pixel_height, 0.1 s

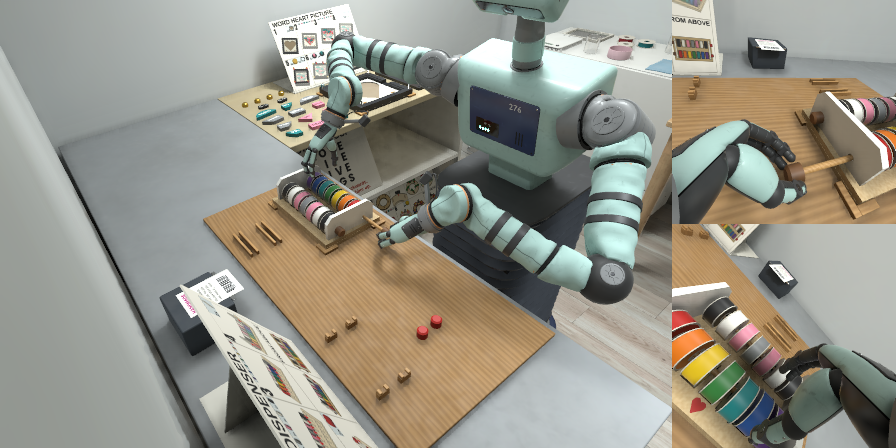R -69 593 993, 1 100 1, -80 2 -60, 64, tips 12 1 105, 20 78 106, 6 78 105. L 84 653 785, -32 64 70, 77 -26 59, 22, tips 13 -21 104, 20 -56 105, 5 -57 105. Base. Camera 704, -4 62 78, 100 6 0

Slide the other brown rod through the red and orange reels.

R321171095499500502501t500499500i500501500m500501500 L392235051499501499514t500507500i500493500m500494500 B500500500
